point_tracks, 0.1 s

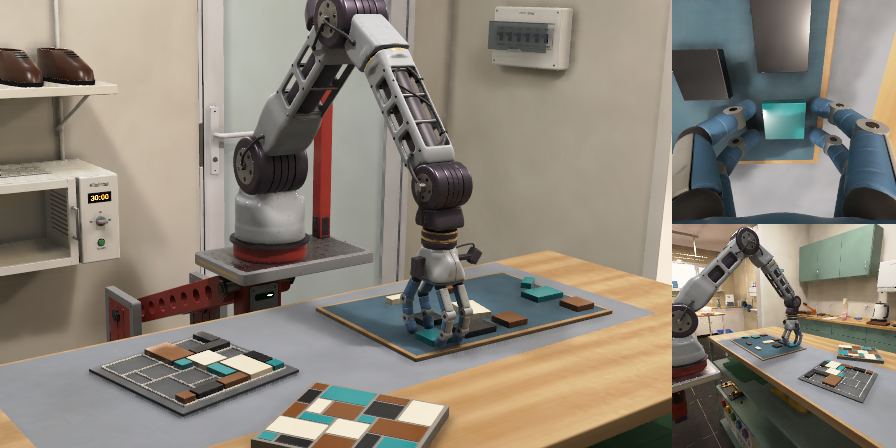R 168 181 1595, -2 97 23, 56 21 -80, 55, tips 18 -36 146, 18 35 146, -18 36 146, -18 -35 146. Camera 570, 2 -97 -23
0: (437.0, 261.4, 1.567)
1: (419.6, 322.7, 1.625)
2: (448.1, 335.9, 1.565)
3: (0.018, -0.036, 0.146)
4: (0.018, 0.035, 0.146)
5: (-0.018, 0.036, 0.146)
6: (-0.018, -0.035, 0.146)

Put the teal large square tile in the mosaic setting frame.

0: (436.7, 261.4, 1.567)
1: (420.0, 323.0, 1.624)
2: (447.4, 335.6, 1.566)
3: (0.018, -0.033, 0.146)
4: (0.018, 0.032, 0.146)
5: (-0.018, 0.032, 0.146)
6: (-0.018, -0.032, 0.146)
